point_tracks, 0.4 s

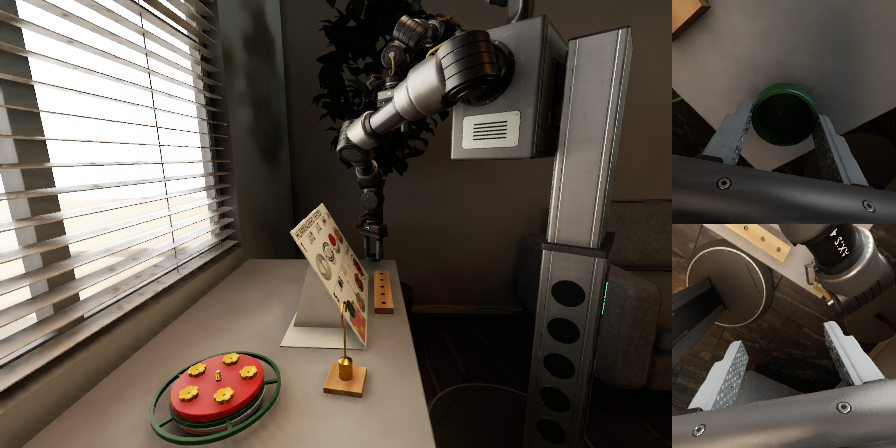R 190 -307 1018, 4 98 21, -61 -14 78, 70. L 143 115 1204, 4 98 21, -59 -15 79, 55. Base. Camera 410, -3 -98 -20
0: (393.6, 88.5, 0.993)
1: (404.5, 126.7, 0.983)
2: (383.4, 129.3, 1.053)
10: (371.9, 222.3, 1.179)
11: (365.8, 250.8, 1.233)
12: (379.1, 255.2, 1.174)
base: (0.000, 0.000, 0.000)

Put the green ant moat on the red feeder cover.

0: (393.6, 88.5, 0.993)
1: (404.5, 126.7, 0.982)
2: (383.5, 129.3, 1.052)
10: (365.0, 196.8, 1.156)
11: (359.9, 227.3, 1.207)
12: (371.4, 230.1, 1.155)
